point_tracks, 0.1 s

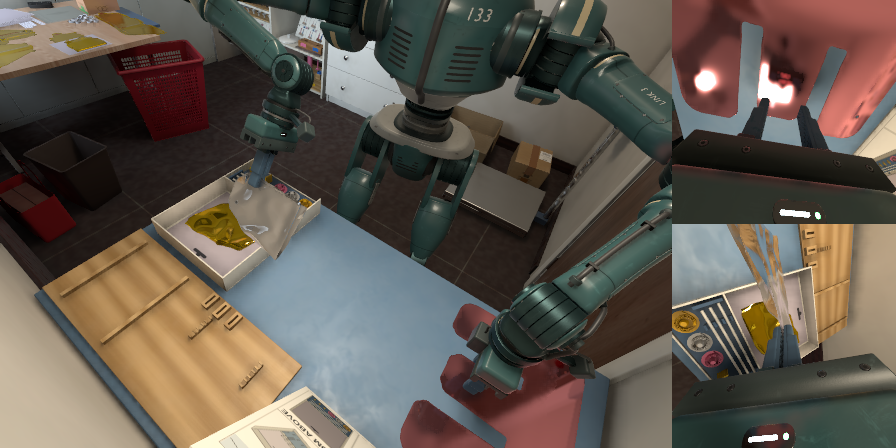R -159 -87 650, -39 86 32, -46 12 -88, 2. L 234 248 539, -7 67 74, -58 57 -58, 40. Base. Camera 1371, 8 -67 -74
0: (275.6, 121.7, 0.611)
1: (259.3, 179.5, 0.659)
2: (251.8, 179.4, 0.640)
10: (510.2, 343.8, 0.450)
11: (469.8, 388.2, 0.521)
12: (481.8, 357.6, 0.556)
base: (0.000, 0.000, 0.000)

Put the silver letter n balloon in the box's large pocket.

0: (248.7, 116.7, 0.613)
1: (234.6, 174.6, 0.662)
2: (225.9, 174.4, 0.642)
10: (510.4, 343.9, 0.450)
11: (469.9, 388.3, 0.521)
12: (482.0, 357.7, 0.556)
